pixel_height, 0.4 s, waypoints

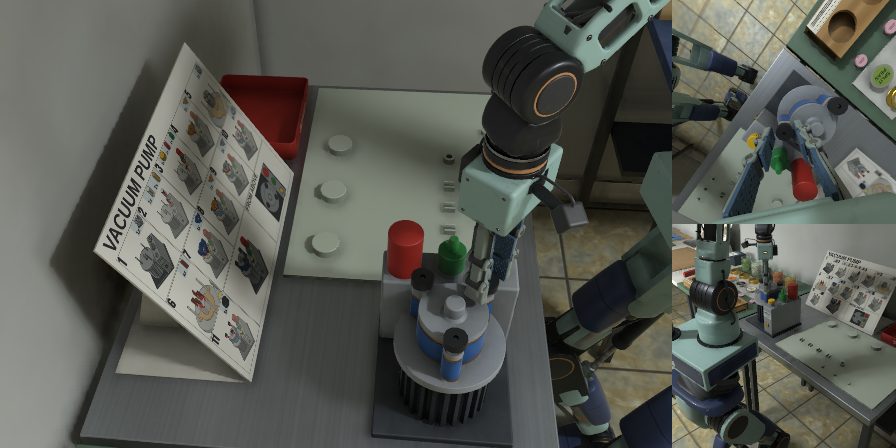R 164 663 541, 0 100 0, -67 0 -74, 35. Base. Camera 873, -2 73 69, 100 2 0

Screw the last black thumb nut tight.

R488273210500500500465 B500500500
